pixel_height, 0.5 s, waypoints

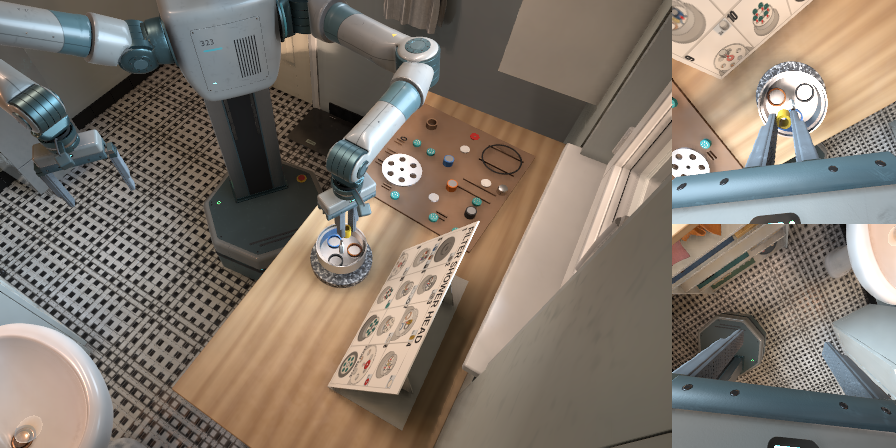R -567 838 642, 0 100 0, -94 0 -35, 128. L 16 945 602, 0 100 1, -85 1 -53, 21. Base. Camera 1088, -1 84 55, 100 1 0

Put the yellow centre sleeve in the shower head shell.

R100191250500500500500 L340233137499500500490 B500500500
